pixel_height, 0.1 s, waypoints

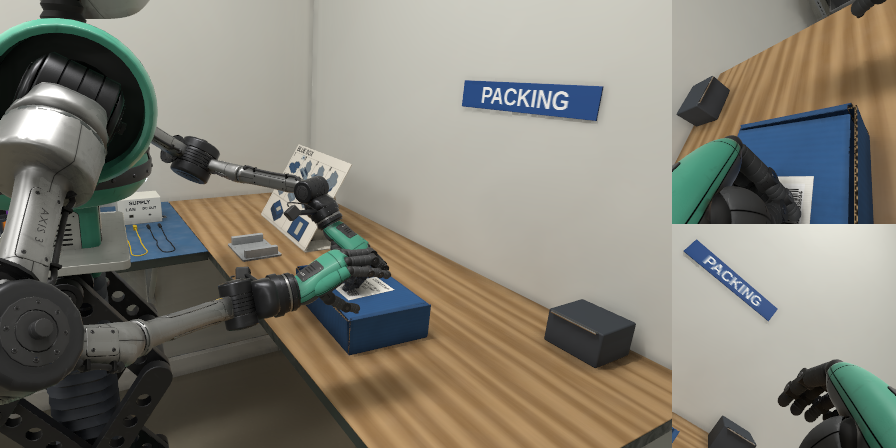R 63 346 746, 77 53 36, 48 -85 22, 62, tips 15 8 125, 21 85 126, 4 85 125, -13 86 122, -27 88 109. L 41 435 944, 1 100 0, -87 1 50, 0, tips 12 -57 119, 19 -45 123, 3 -50 125, -12 -51 122, -28 -53 110. Base. Camera 524, 1 30 95, 100 -4 0

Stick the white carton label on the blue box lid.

R364287178501500499500t500500500i500500500m500500500r500500500l500500500 L342265129501499501500t504498499i501502499m501501499r499496501l499495501 B500499500
